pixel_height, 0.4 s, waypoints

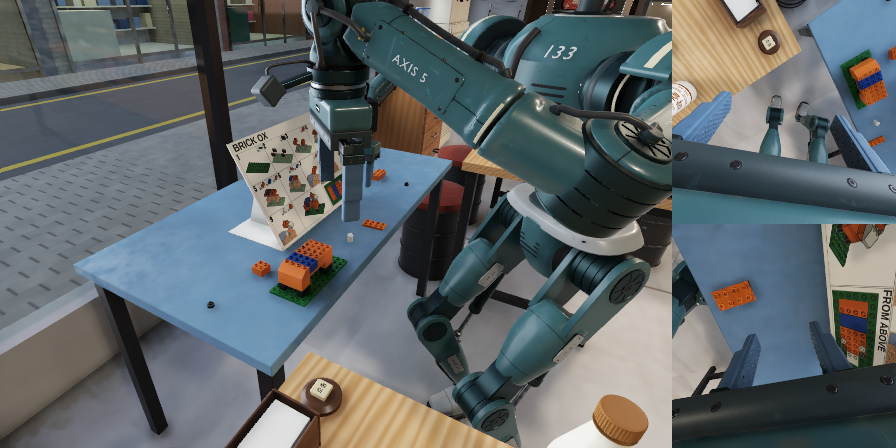R 67 461 1050, 0 100 0, -86 0 50, 55. L 3 216 461, 0 100 0, -26 0 97, 110. Base. Camera 575, 0 50 86, 100 0 0

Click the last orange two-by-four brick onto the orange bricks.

R375165106500501500498
